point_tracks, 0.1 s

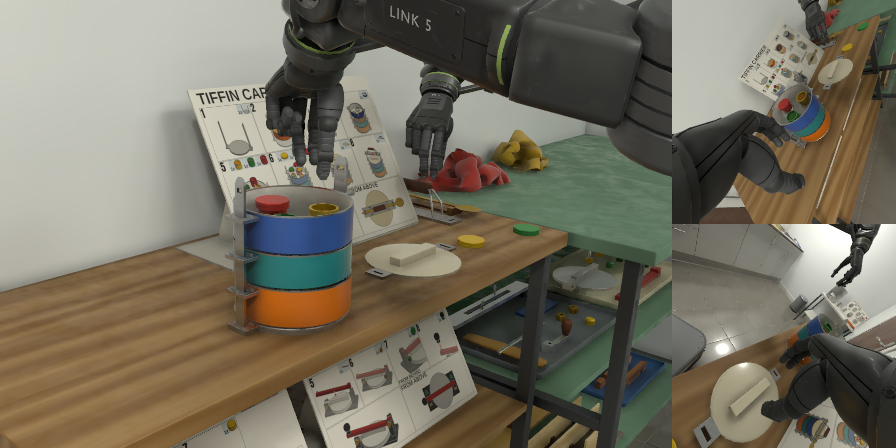R 156 -90 1190, -4 96 27, -34 24 -91, 54, tips 13 6 104, 20 73 105, 5 73 105, -8 34 56, -17 33 50. L -21 -63 742, -3 96 29, 29 29 -91, 46, tips 13 -10 105, 20 -69 105, 6 -69 105, -8 -34 56, -18 -33 50. Base. Camera 414, 3 -95 -29
0: (439.5, 90.3, 1.158)
1: (438.5, 162.7, 1.224)
2: (427.9, 170.8, 1.156)
3: (0.013, 0.006, 0.104)
4: (0.020, 0.073, 0.105)
5: (0.005, 0.073, 0.105)
6: (-0.008, 0.034, 0.056)
7: (-0.017, 0.033, 0.050)
10: (316.9, 34.9, 0.707)
11: (323.2, 166.9, 0.712)
12: (305.6, 152.9, 0.772)
13: (0.013, -0.010, 0.105)
14: (0.020, -0.069, 0.105)
15: (0.006, -0.069, 0.105)
16: (-0.008, -0.034, 0.056)
17: (-0.018, -0.033, 0.050)
base: (0.000, 0.000, 0.000)

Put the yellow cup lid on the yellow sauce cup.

0: (457.0, 103.7, 1.199)
1: (454.8, 172.8, 1.266)
2: (447.5, 181.6, 1.198)
6: (-0.008, 0.034, 0.055)
10: (316.8, 35.0, 0.707)
11: (323.1, 167.0, 0.712)
12: (305.5, 153.0, 0.772)
17: (-0.017, -0.033, 0.050)
